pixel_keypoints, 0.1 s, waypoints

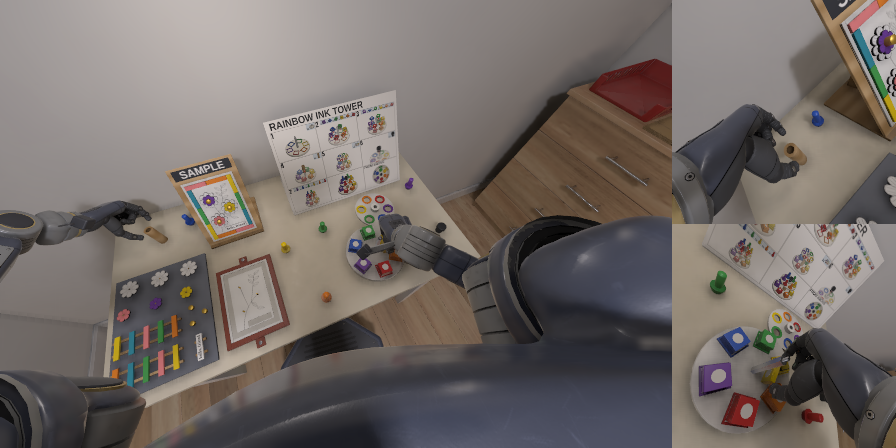R 146 49 653, 10 48 87, -16 -86 49, 27, tips 15 18 125, 15 76 125, 6 43 74, -10 41 66, -21 39 60. L -564 8 654, 21 45 87, 4 88 -47, 30, tips 15 -15 124, 15 -78 126, 6 -43 74, -10 -40 66, -21 -39 60. Base. Head -15 60. Camera 662, 0 -50 -87

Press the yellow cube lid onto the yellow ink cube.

R552498529551540522546515527t500500500i500500500m500500500r500500500l500500500 L261471500303516497310489503t500501500i500501500m500500499r500500499l500500500 B500500500 E504496
